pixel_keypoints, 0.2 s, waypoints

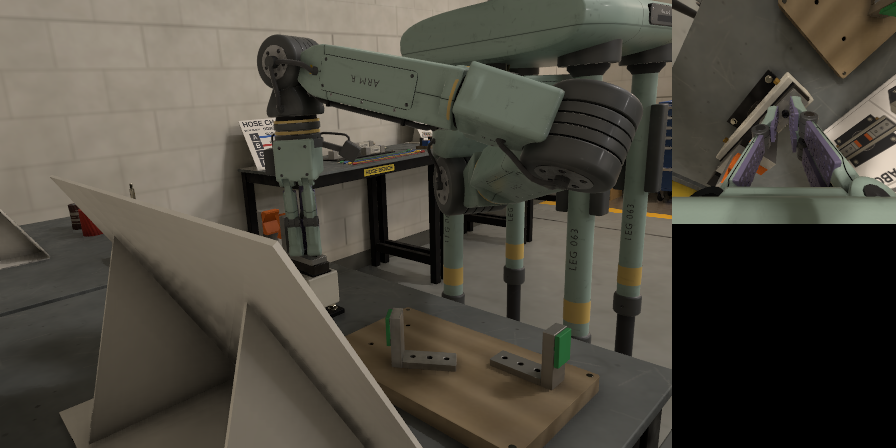R -42 25 694, 7 97 24, -13 25 -96, 14. Base. Camera 315, -7 -97 -24

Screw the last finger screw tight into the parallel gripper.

R462400500469519503470530496 B500500500
